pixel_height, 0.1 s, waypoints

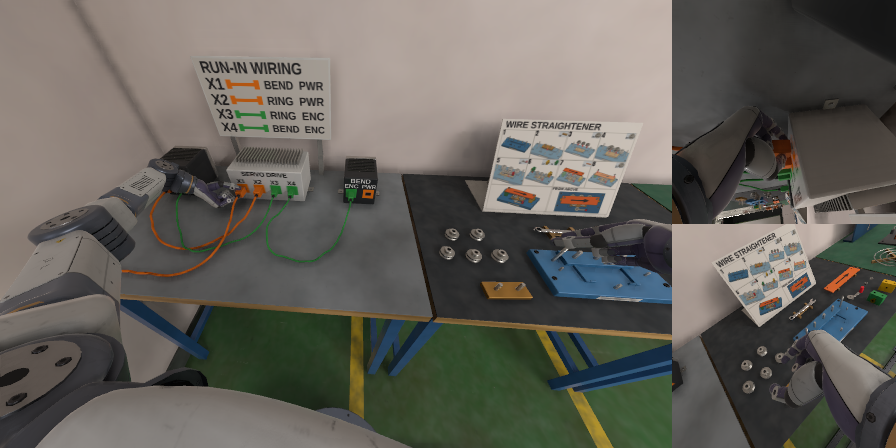R 430 317 273, -46 71 53, 86 21 47, 23, tips 15 20 124, 15 73 125, 6 43 74, -10 40 66, -22 39 60. L -348 487 650, 86 8 50, 1 -99 15, 4, tips 2 -37 120, 15 -67 126, 7 -45 63, -10 -43 56, -22 -42 51. Base. Head 17 46. Camera 540, 0 71 70, 100 0 0

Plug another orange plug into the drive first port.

R564237221499501501499t500500500i500500500m500500500r500500500l500500500 L240185058502500500496t516472488i508540481m500500500r501501501l501501501 B500500500 E498500
